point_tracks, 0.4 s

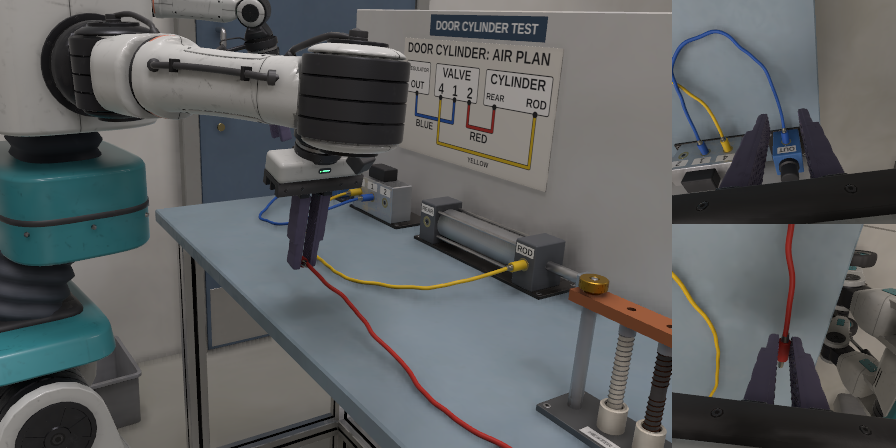R -49 48 945, -15 86 49, -86 13 -49, 14. L -120 -197 1420, 18 90 41, -49 -28 82, 35. Base. Camera 404, 3 -95 -30
0: (312.2, 182.8, 0.886)
1: (311.2, 254.5, 0.953)
2: (290.6, 258.0, 0.937)
10: (267.8, 77.7, 1.371)
11: (274.6, 130.2, 1.442)
12: (285.2, 134.2, 1.397)
base: (0.000, 0.000, 0.000)

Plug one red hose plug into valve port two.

0: (325.1, 139.3, 0.921)
1: (322.7, 211.3, 0.987)
2: (309.4, 211.4, 0.982)
10: (268.1, 77.8, 1.371)
11: (274.8, 130.3, 1.442)
12: (285.4, 134.3, 1.398)
